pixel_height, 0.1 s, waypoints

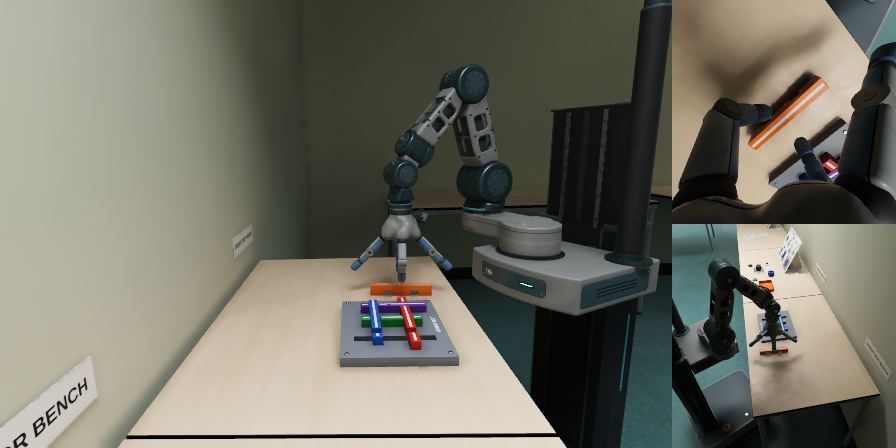R 164 343 1032, 0 100 0, -10 0 -100, 50, tips 0 -35 158, 124 0 138, 0 34 158, -124 0 138. Base. Camera 409, -1 20 98, 100 3 0

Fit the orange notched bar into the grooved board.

R400275052500499501492t500506500i500500500m500494500r501500500 B500500500
